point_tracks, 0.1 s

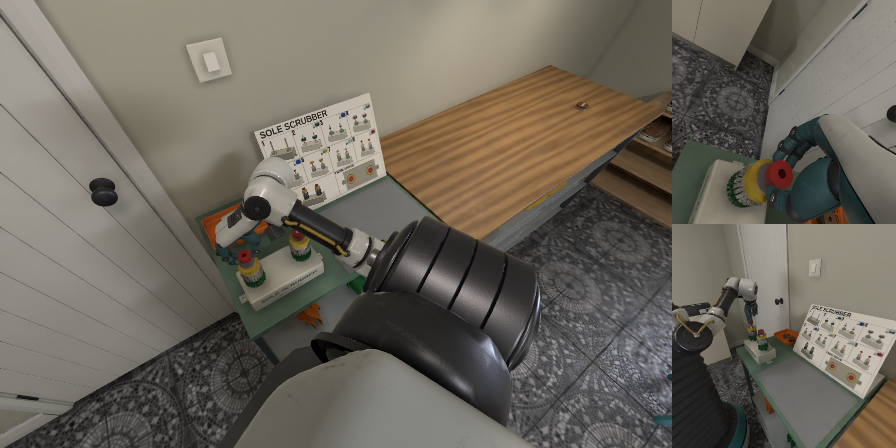R -214 74 657, 0 61 79, -95 25 -19, 25, tips 15 27 124, 24 66 125, 6 66 125, -10 43 55, -22 42 51. Base. Head -57 52. Camera 750, 0 -61 -79
0: (227.7, 223.1, 0.562)
1: (252.9, 252.0, 0.661)
2: (233.6, 257.1, 0.653)
3: (0.015, 0.027, 0.124)
4: (0.024, 0.066, 0.125)
5: (0.006, 0.066, 0.125)
6: (-0.010, 0.043, 0.055)
7: (-0.022, 0.042, 0.051)
base: (0.000, 0.000, 0.000)
head: (-0.998, 0.911)

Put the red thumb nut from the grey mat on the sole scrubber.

0: (227.9, 223.8, 0.564)
1: (249.8, 253.3, 0.662)
2: (237.0, 256.7, 0.656)
3: (0.017, 0.038, 0.122)
4: (0.023, 0.061, 0.124)
5: (0.006, 0.062, 0.124)
7: (-0.021, 0.041, 0.051)
head: (-0.995, 0.911)
